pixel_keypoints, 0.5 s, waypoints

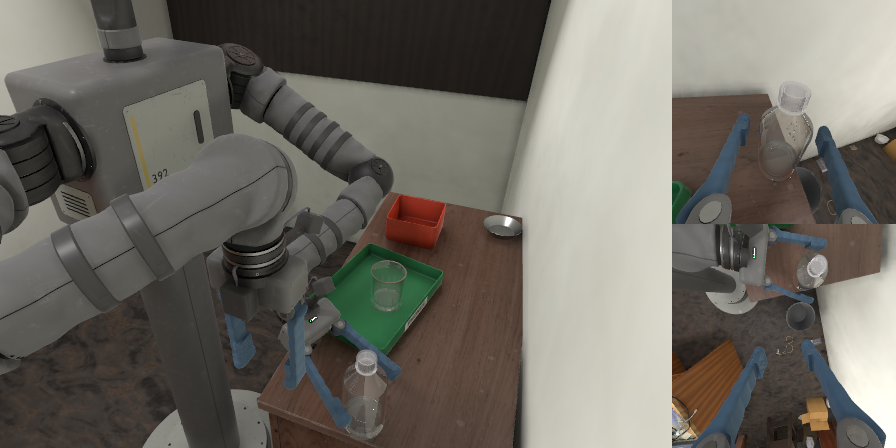R -83 169 561, 0 83 56, 90 24 -35, 56. L 49 263 710, 67 67 -33, -69 40 -60, 103. Camera 695, 0 -83 -55

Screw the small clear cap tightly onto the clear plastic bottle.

R407601475391698474446726483 L481664500503788500555715500
